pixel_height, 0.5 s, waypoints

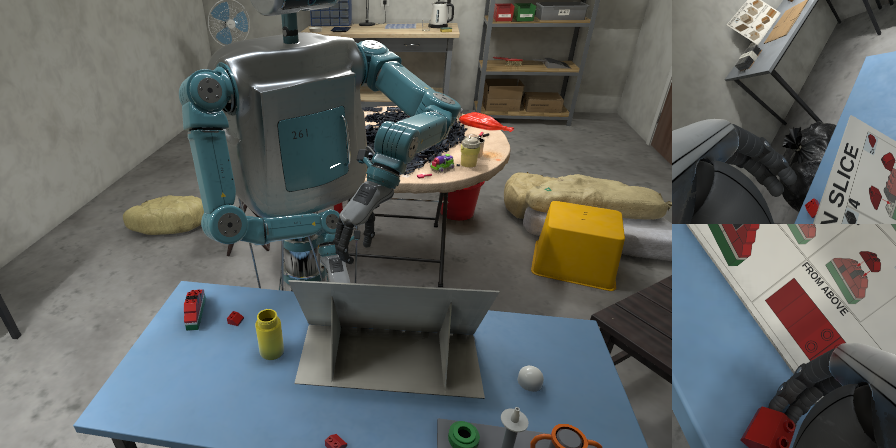R -11 844 981, 0 100 1, 19 1 -98, 33, tips 15 23 124, 24 71 125, 6 71 125. L 25 523 769, 0 100 1, 66 0 75, 48, tips 15 -15 124, 24 -78 126, 6 -78 125. Base. Camera 859, -2 52 86, 100 3 0

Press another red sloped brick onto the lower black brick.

R341302014500500500479t502520495i499489498m500489497 L356248336500500500501i500500500m500501500 B500500500
